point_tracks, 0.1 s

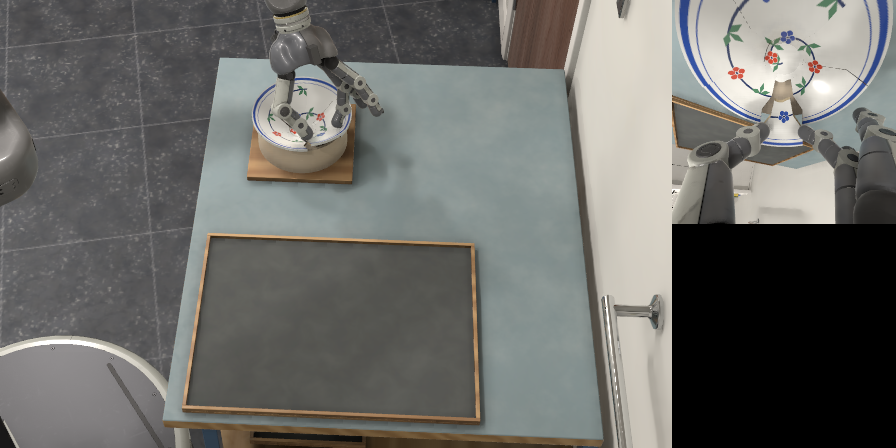R -27 -178 1955, 25 87 43, 87 -39 30, 38, tips 0 -32 176, 30 98 175, 0 29 178, -30 95 176. Base. Camera 2359, 0 -61 -79
0: (302.0, 57.0, 1.904)
1: (305.1, 127.2, 1.946)
2: (334.1, 115.2, 1.963)
3: (0.000, -0.032, 0.176)
4: (0.030, 0.098, 0.175)
5: (0.000, 0.029, 0.178)
6: (-0.030, 0.095, 0.176)
base: (0.000, 0.000, 0.000)

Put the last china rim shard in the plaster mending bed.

0: (303.5, 60.0, 1.900)
1: (309.4, 128.1, 1.949)
2: (330.8, 119.2, 1.961)
3: (0.000, -0.021, 0.173)
5: (0.000, 0.014, 0.173)
